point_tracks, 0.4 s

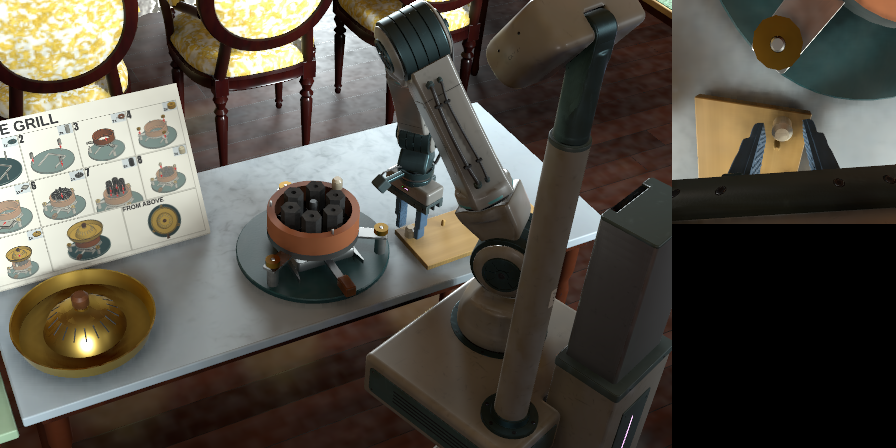R 146 5 1936, -3 77 63, -68 -48 56, 38. Base. Camera 1259, 3 -77 -63
0: (413.9, 176.6, 1.860)
1: (419.7, 232.5, 1.920)
2: (398.6, 218.3, 1.952)
base: (0.000, 0.000, 0.000)

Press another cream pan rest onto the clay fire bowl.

0: (413.8, 178.8, 1.862)
1: (419.6, 234.5, 1.923)
2: (398.5, 220.3, 1.955)
